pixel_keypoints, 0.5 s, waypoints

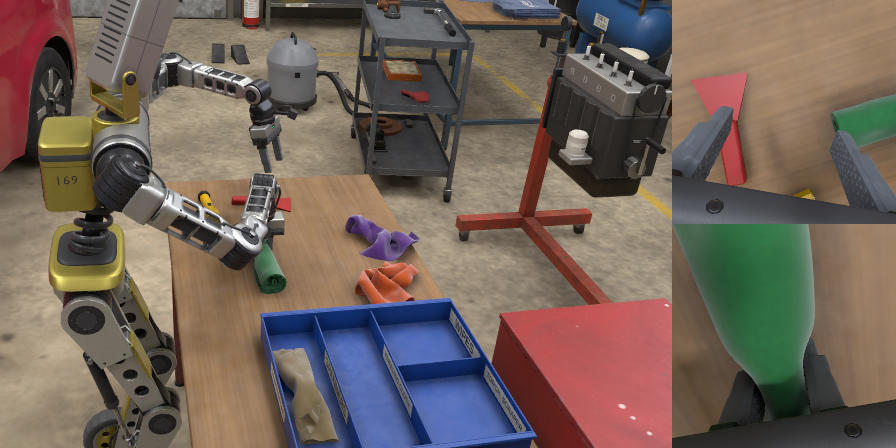R -200 84 2097, -7 87 49, 97 -5 23, 27. L -178 -176 2226, 18 89 42, -28 45 -85, 80. Base. Camera 1130, 7 -87 -49

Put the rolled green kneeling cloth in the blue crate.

R427481497418540497433538496 L428347500 B500500500
